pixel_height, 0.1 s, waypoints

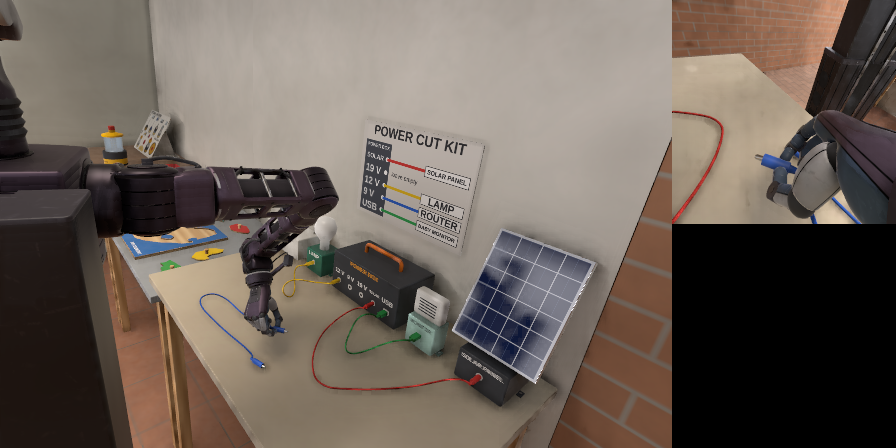R -96 584 742, 49 87 -10, -28 5 -96, 2, tips 15 28 90, 15 47 91, 6 38 53, -9 35 47, -18 35 43. Base. Camera 639, 3 37 93, 100 -8 0

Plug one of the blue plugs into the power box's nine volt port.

R290317065525485506498t501506497i501494497m500499501r501499501l500499500 B501500500
